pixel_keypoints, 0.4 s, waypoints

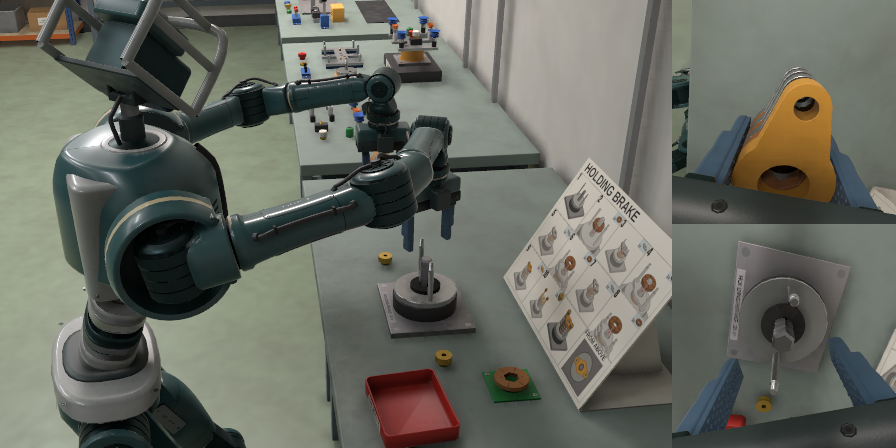R 171 26 1525, 2 89 46, 86 -25 45, 76. L 100 -96 1742, 2 89 46, 100 -6 8, 58. Base. Camera 883, -1 -89 -46

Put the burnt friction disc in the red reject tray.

R590476517 L546351499561428499530431499 B500500500
